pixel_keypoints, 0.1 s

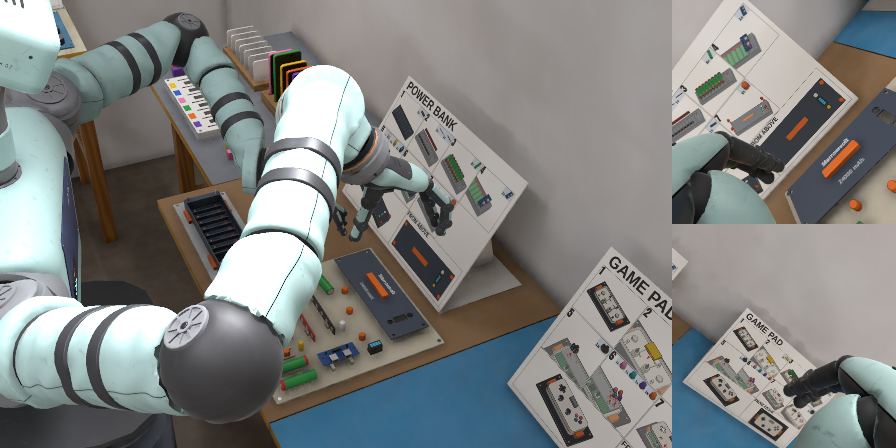R 71 5 907, -2 77 63, 97 -14 20, 81, tips 13 -10 103, 18 89 104, 3 89 105. L -32 25 1396, -4 74 67, -88 30 -38, 81, tips 13 10 103, 18 -89 104, 3 -90 105. Base. Camera 1064, 2 -77 -63

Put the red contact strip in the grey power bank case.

R568375500 L466490516441578513491554511t500500500 B500500500
